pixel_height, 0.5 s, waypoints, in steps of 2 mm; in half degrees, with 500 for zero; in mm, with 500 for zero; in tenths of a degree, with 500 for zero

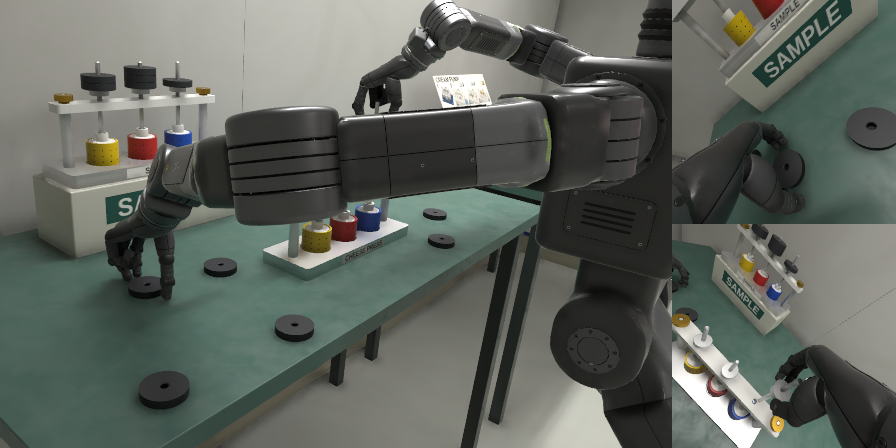R 94 186 1080, 0 100 1, -91 0 41, 24, tips 15 26 125, 24 65 126, 7 66 125, -10 42 56, -22 42 51. L -256 404 775, 0 100 -1, 78 -1 -63, 75, tips 15 -2 124, 24 -92 125, 6 -92 125, -10 -40 66, -21 -39 60. Base. Camera 1272, 3 35 94, 100 -9 0

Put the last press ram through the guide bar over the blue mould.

R375125542500500502486t502517496i498490497m500493497r500500500l500500500 L147278435500500500501t500499500i500500500m500501500r500500500l500500500 B500500500
